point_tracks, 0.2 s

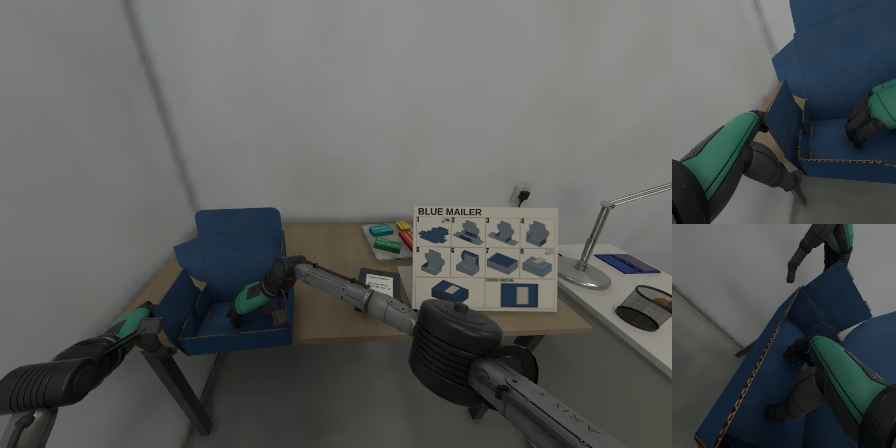R -211 259 593, -5 77 63, -99 4 -12, 77, tips 14 0 124, 18 92 125, 4 91 125, -12 93 122, -28 94 107. L -364 242 487, 13 61 78, 54 61 -58, 79, tips 16 -11 125, 20 -102 122, 4 -110 120, -13 -114 118, -28 -110 98. Base. Camera 1290, 1 -87 -50
0: (246.2, 295.2, 0.517)
1: (274.2, 319.3, 0.599)
2: (236.2, 322.7, 0.587)
3: (0.014, 0.000, 0.124)
4: (0.018, 0.092, 0.125)
5: (0.004, 0.091, 0.125)
6: (-0.012, 0.093, 0.122)
7: (-0.028, 0.094, 0.107)
10: (118.3, 319.0, 0.393)
11: (169.9, 356.3, 0.458)
12: (165.0, 315.1, 0.515)
13: (0.016, -0.011, 0.125)
14: (0.020, -0.102, 0.122)
15: (0.004, -0.110, 0.120)
16: (-0.013, -0.114, 0.118)
17: (-0.028, -0.110, 0.098)
base: (0.000, 0.000, 0.000)

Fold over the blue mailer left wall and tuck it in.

0: (249.2, 300.0, 0.526)
1: (275.7, 323.5, 0.607)
2: (239.7, 327.2, 0.595)
3: (0.015, 0.003, 0.125)
4: (0.021, 0.091, 0.125)
10: (131.4, 319.8, 0.396)
11: (179.7, 346.3, 0.477)
12: (172.8, 314.2, 0.515)
13: (0.016, -0.025, 0.126)
14: (0.020, -0.088, 0.128)
15: (0.004, -0.098, 0.126)
16: (-0.013, -0.105, 0.121)
17: (-0.028, -0.103, 0.103)
